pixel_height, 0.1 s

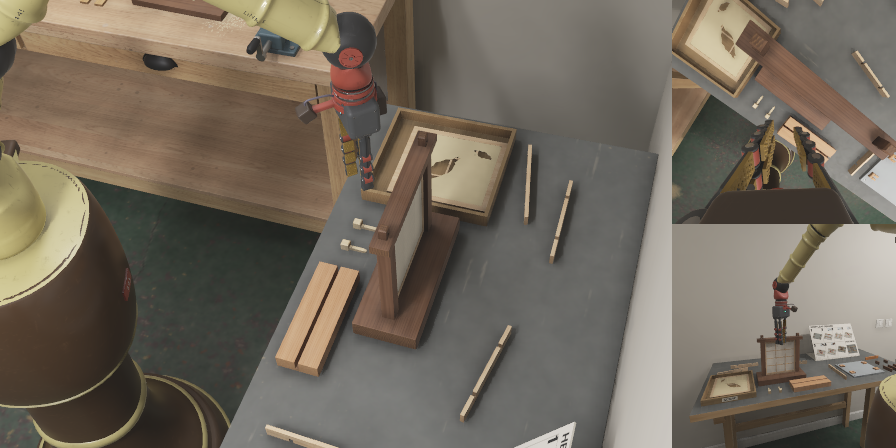R -53 1091 1018, 1 100 -1, 33 -1 -94, 30. Camera 1355, -7 77 64, 100 9 0

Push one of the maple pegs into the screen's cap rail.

R355182226500519500500
